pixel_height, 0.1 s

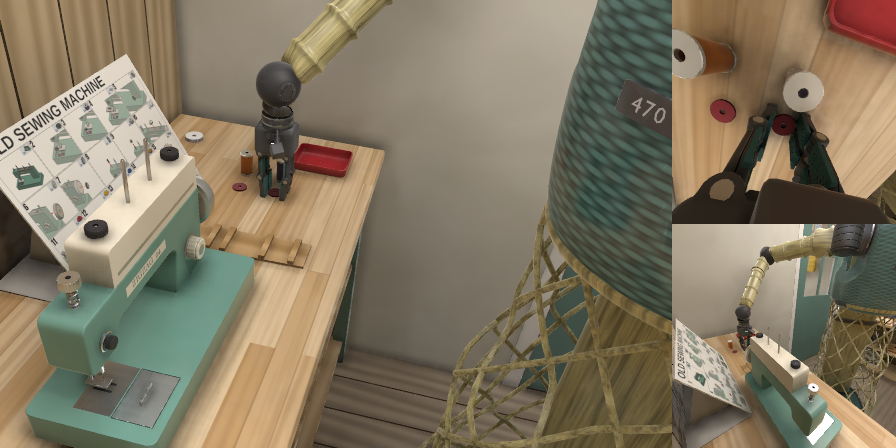R -72 676 1074, 0 100 0, 98 0 -21, 29. Base. Camera 694, 5 58 81, 100 -9 0

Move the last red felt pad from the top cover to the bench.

R274186016500500500496
